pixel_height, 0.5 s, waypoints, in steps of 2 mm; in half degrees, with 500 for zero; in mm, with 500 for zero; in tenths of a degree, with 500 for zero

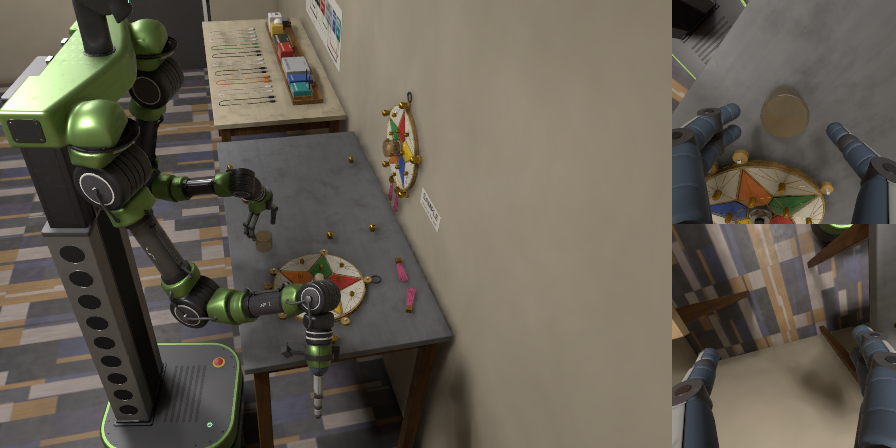R 0 1137 767, 0 100 0, -4 0 100, 126, tips 0 -75 146, 12 74 147, -12 74 147. L -201 1224 1427, 0 100 0, 61 0 79, 85, tips 0 52 146, 12 -50 147, -12 -50 147. Base. Camera 2110, 2 64 77, 100 -4 0

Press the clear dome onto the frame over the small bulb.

R317382486t500500500i500500500m500500500 L262228440500500500493t500498500i500501500m500502500 B500500500
